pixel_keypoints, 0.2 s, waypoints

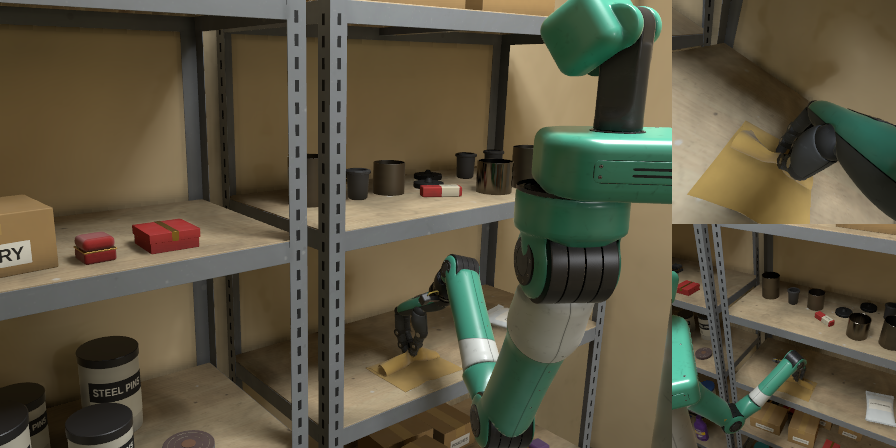R 189 312 1579, -1 97 24, -59 -21 78, 0, tips 22 52 151, 30 68 154, 6 66 153. Camera 723, 1 -97 -24

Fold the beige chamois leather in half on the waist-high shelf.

R580630495581699495575695495t503521492i499483493m500494497
